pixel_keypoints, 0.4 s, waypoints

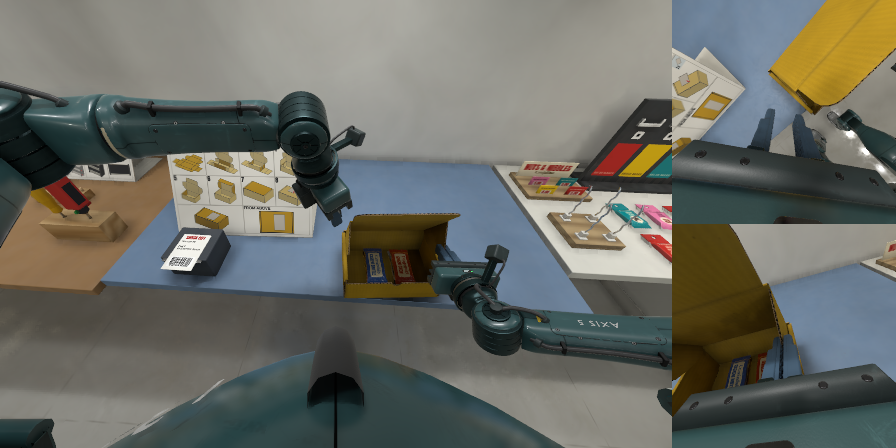R 243 60 548, 1 -45 89, 100 4 1, 2. L -8 -20 477, 15 48 86, 51 71 -49, 26. Base. Head 0 45. Camera 561, 0 -71 -71

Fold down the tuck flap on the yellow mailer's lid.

R630592500601538500607538500 L518352564518451503514428530 B500500500 E499500
